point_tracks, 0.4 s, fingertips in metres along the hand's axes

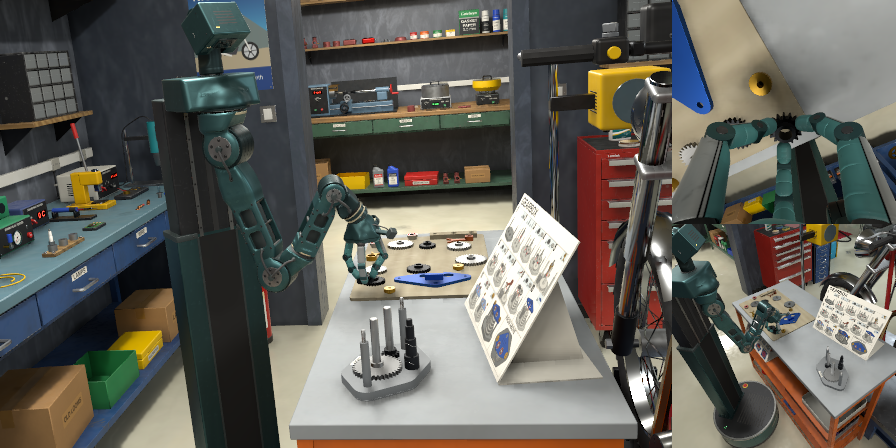R 75 131 1844, 8 97 24, -93 16 -34, 28, tips 0 -19 150, 21 12 151, -21 12 151. Base. Camera 633, -9 -97 -24
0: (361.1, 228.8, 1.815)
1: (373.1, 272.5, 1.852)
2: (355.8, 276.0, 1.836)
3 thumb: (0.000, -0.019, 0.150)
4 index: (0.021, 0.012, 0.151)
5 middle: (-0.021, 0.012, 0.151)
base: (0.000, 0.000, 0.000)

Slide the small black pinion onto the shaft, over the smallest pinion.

0: (363.2, 231.1, 1.798)
1: (372.7, 275.8, 1.832)
2: (360.6, 278.0, 1.822)
3 thumb: (0.000, -0.002, 0.141)
4 index: (-0.003, -0.002, 0.136)
5 middle: (0.006, -0.003, 0.134)
